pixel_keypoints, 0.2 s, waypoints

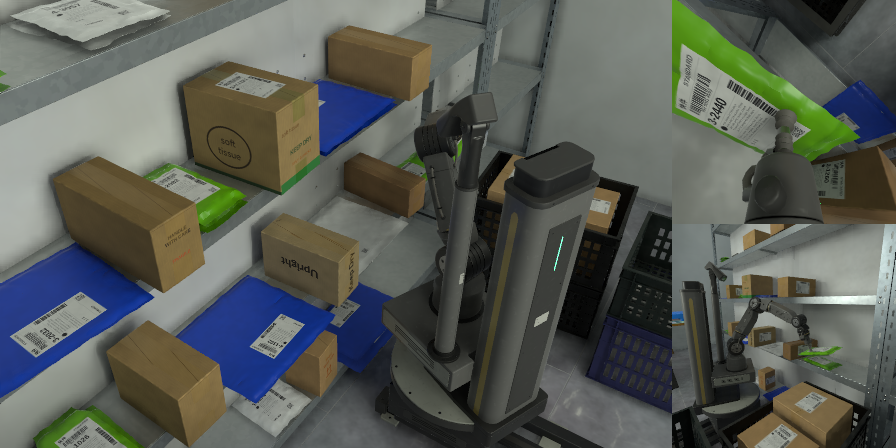R 386 -243 2231, 3 50 87, 27 83 -49, 0. Base. Camera 1781, 0 -80 -60

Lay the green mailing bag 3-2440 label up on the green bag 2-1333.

R602362510597396507599402506
